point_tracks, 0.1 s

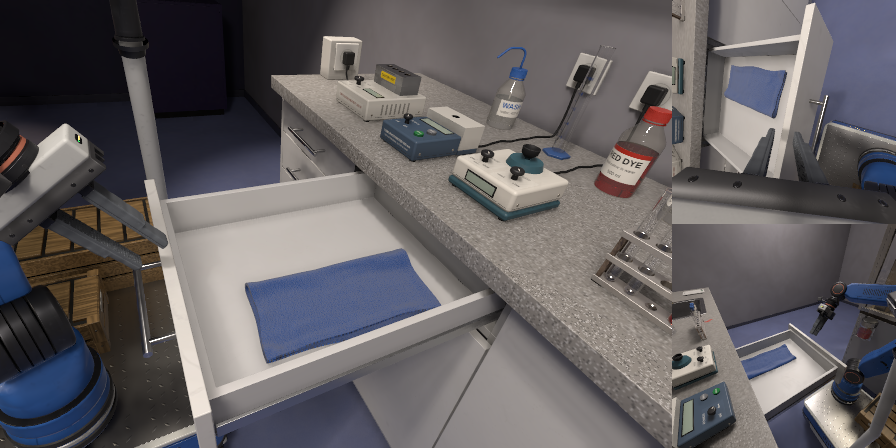R -258 33 506, 42 53 73, -76 65 -3, 34. Camera 1253, 11 -81 -58
0: (57.9, 195.3, 0.419)
1: (159.2, 234.7, 0.507)
2: (128.2, 260.6, 0.506)

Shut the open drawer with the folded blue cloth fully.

0: (31.7, 218.9, 0.430)
1: (139.7, 248.4, 0.515)
2: (112.1, 274.6, 0.519)
